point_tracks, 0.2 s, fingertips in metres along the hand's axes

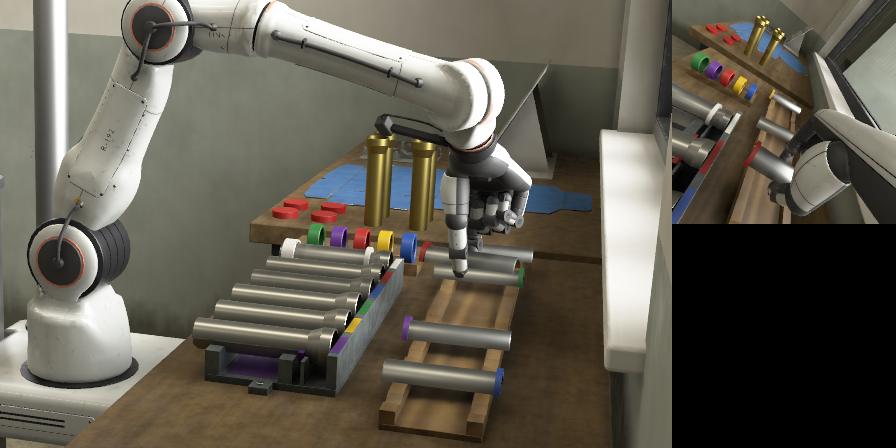R 190 49 1629, -3 97 26, 41 -22 89, 21, tips 21 36 176, 22 94 178, 9 64 89, -14 61 80, -32 59 72. Camera 495, 5 -97 -23
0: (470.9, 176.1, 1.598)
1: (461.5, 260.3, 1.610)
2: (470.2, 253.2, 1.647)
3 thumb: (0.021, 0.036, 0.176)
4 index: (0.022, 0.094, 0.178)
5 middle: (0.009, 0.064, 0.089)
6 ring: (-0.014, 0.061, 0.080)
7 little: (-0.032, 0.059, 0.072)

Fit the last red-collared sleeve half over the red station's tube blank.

0: (465.8, 170.2, 1.598)
1: (457.1, 253.0, 1.617)
2: (465.1, 249.0, 1.639)
3 thumb: (0.023, 0.051, 0.173)
4 index: (0.024, 0.081, 0.175)
5 middle: (0.009, 0.064, 0.090)
6 ring: (-0.015, 0.061, 0.080)
7 little: (-0.031, 0.059, 0.072)
